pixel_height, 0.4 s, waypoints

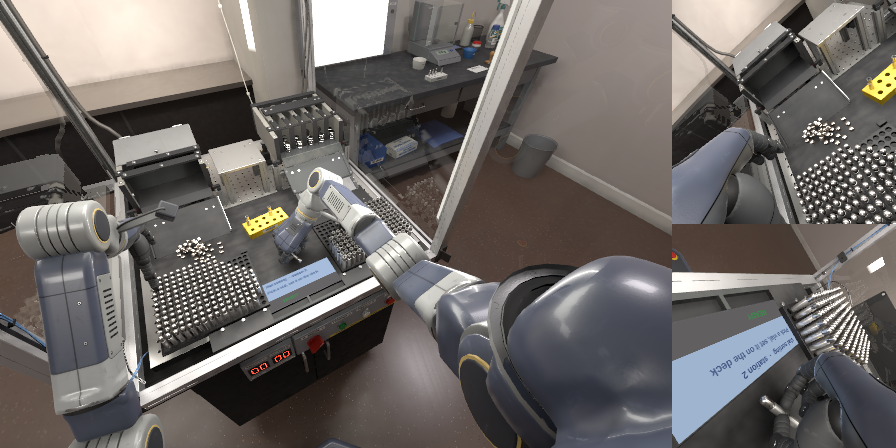R -123 657 497, -16 98 13, -66 -1 -75, 0, tips 18 35 106, 19 55 108, 7 44 64, -10 41 58, -22 41 52. L -364 468 343, 0 100 0, 48 0 -88, 96, tips 15 12 123, 21 -106 124, 4 -106 125, -13 -107 122, -28 -104 102. Camera 658, 0 73 69, 100 0 0

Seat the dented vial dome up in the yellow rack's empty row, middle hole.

R290252019500500500501t500503498i501497498m500500500r500500500l500499500 L150260190500500500500
